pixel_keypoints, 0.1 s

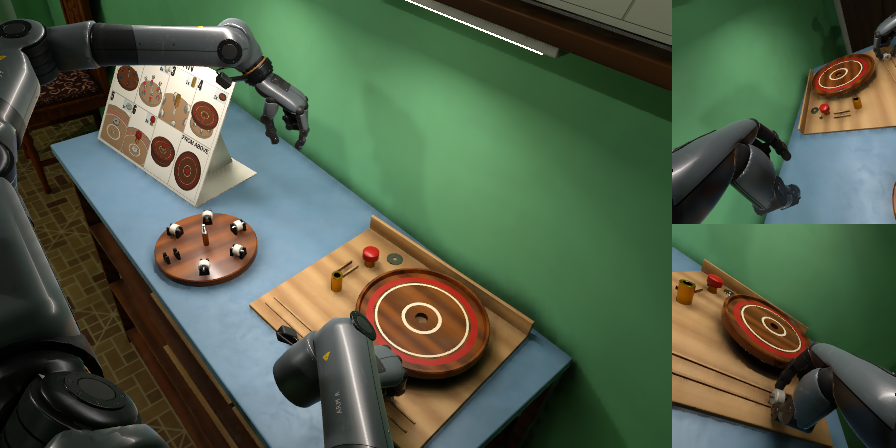R 62 264 842, 7 68 73, 87 -40 29, 6, tips 16 30 123, 25 61 125, 6 44 72, -13 40 64. L -101 -178 1097, -4 76 65, -99 -12 8, 20, tips 17 -21 123, 26 -72 125, 6 -44 75, -13 -40 66. Base. Camera 776, 4 -76 -65

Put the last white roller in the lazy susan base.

R536686498531747499542738497t503515496i499485494m500500497r500500497 L450293500440371500461374500t500500500i500500500m500501500r500499499 B500500500
